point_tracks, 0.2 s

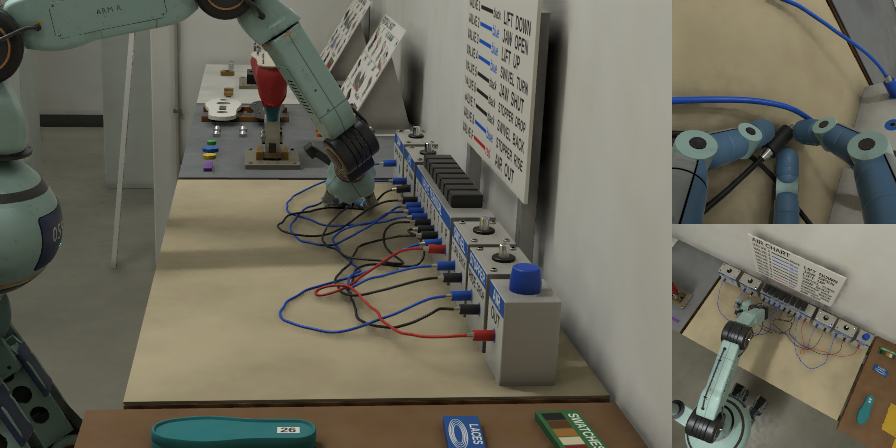R 28 -50 2147, 1 33 94, 91 -40 13, 17, tips 0 -17 147, 14 8 146, -12 10 146. Base. Camera 1344, 2 -96 -28
0: (349.9, 173.7, 2.033)
1: (341.0, 201.0, 2.144)
2: (358.4, 193.3, 2.149)
3: (0.000, -0.017, 0.147)
4: (0.014, 0.008, 0.146)
5: (-0.012, 0.010, 0.146)
base: (0.000, 0.000, 0.000)

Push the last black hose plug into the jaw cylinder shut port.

0: (350.2, 175.0, 2.034)
1: (341.7, 202.0, 2.145)
2: (358.1, 194.8, 2.150)
3: (0.000, -0.016, 0.147)
4: (0.013, 0.008, 0.147)
5: (-0.014, 0.007, 0.147)
